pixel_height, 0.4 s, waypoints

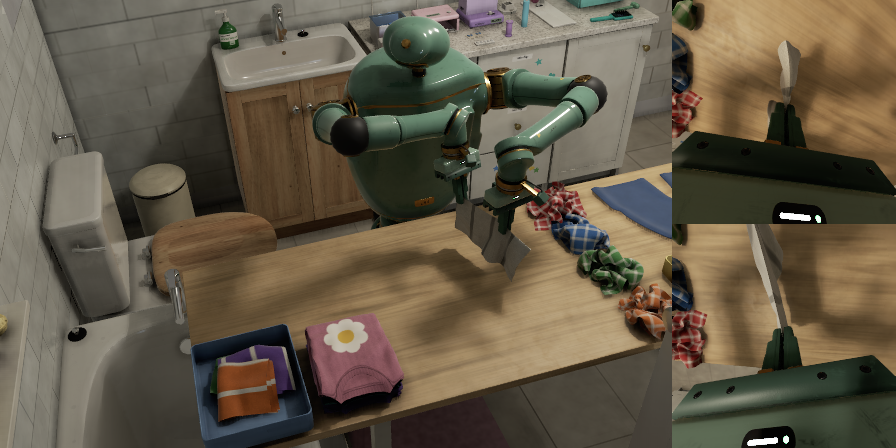R 248 1068 1443, 12 97 -19, -86 1 -52, 3. L 331 1063 1306, -2 100 1, -88 -1 -47, 2. Base. Camera 1243, -4 62 79, 100 7 0

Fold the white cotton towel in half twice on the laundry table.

R460196175503502502501 L503227178501497500501 B500500500
